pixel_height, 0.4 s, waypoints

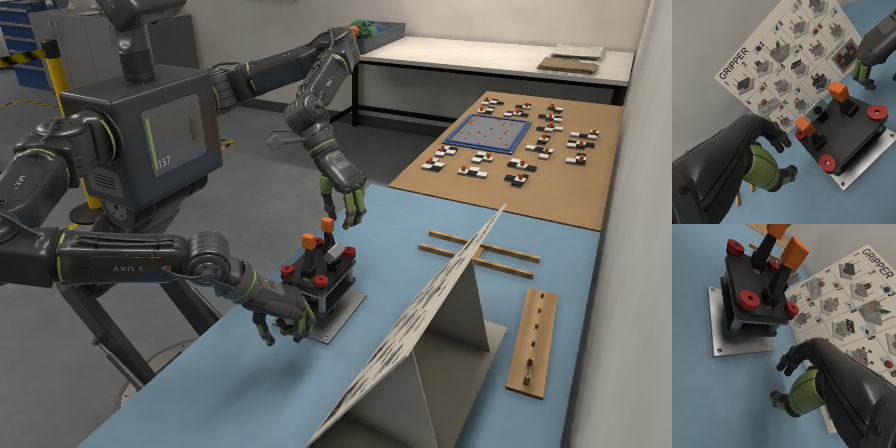R -103 608 671, 0 100 0, 95 0 32, 30, tips 15 24 124, 24 69 125, 6 69 125, -10 40 66, -21 39 59. L 1 503 901, 1 100 0, -74 0 68, 27, tips 15 -26 124, 24 -68 125, 6 -68 125, -10 -40 66, -21 -39 60. Base. Camera 673, -1 50 87, 100 2 0

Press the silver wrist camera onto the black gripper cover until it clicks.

R283337059500500500499t500500500i500500499m500501499l501500500 L339224158500478500499t500500500i500500501m500500500r500500500l501500500 B500500500
